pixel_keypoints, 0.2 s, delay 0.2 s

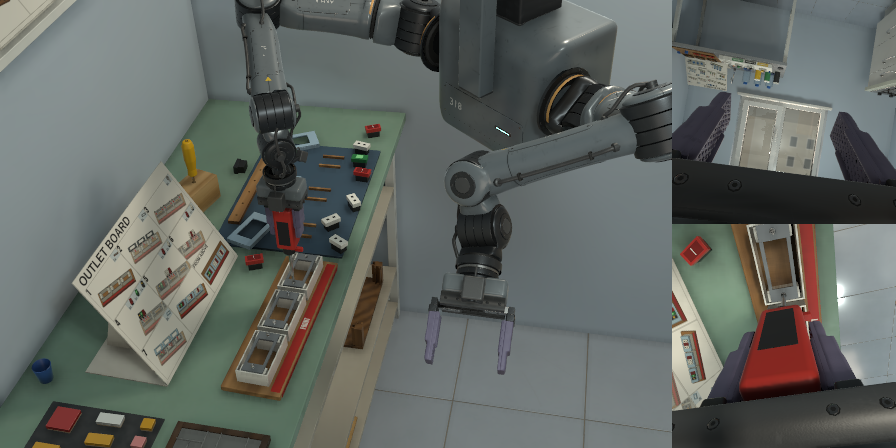R -105 9 1927, 6 78 62, 96 12 -25, 46. L 189 197 1317, -19 92 -34, 96 11 -24, 94. Base. Camera 1403, -7 -78 -62

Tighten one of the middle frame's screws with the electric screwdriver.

R444433497437499495463501499 L638584500 B500500500
